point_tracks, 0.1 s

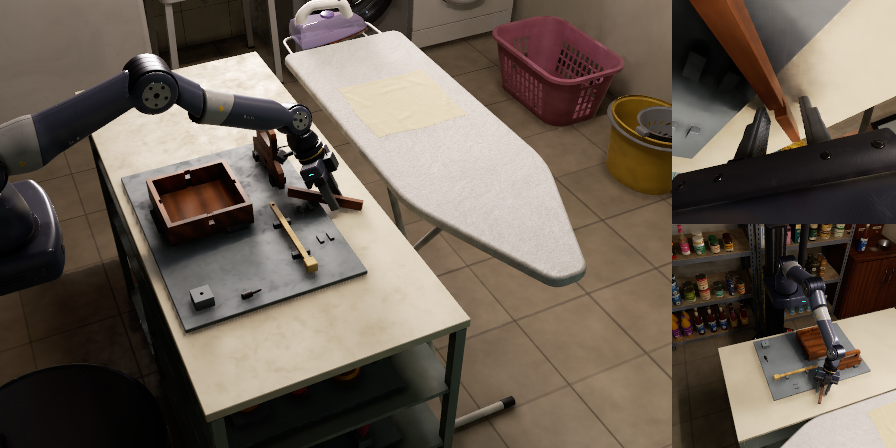R -2 -56 1904, 42 79 45, 18 -56 81, 36. Base. Camera 1198, -2 -77 -64
0: (311.8, 156.6, 1.850)
1: (332.1, 205.4, 1.881)
2: (336.3, 192.6, 1.926)
base: (0.000, 0.000, 0.000)

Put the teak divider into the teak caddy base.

0: (311.8, 156.6, 1.850)
1: (333.4, 201.3, 1.895)
2: (335.0, 196.5, 1.912)
